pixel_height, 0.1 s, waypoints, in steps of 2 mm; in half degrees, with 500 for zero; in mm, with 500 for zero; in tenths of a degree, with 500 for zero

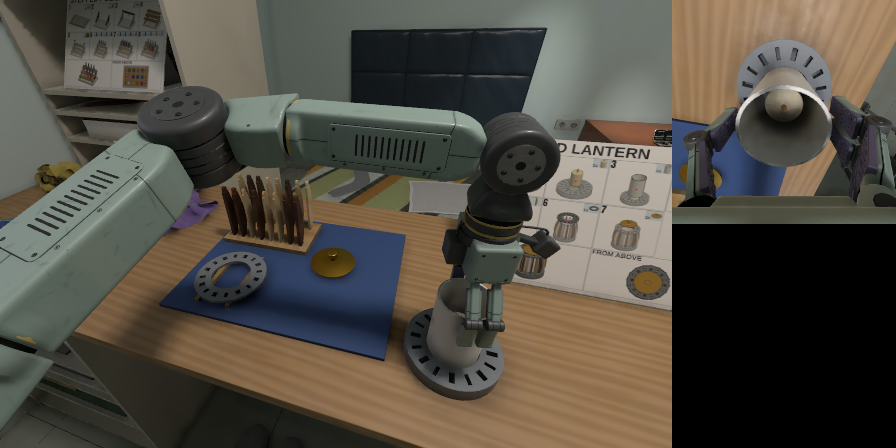R 183 371 308, 0 100 0, -8 0 -100, 96. Base. Camera 1265, -1 57 82, 100 2 0

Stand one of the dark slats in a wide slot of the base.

R466300456500500500500 B500500500
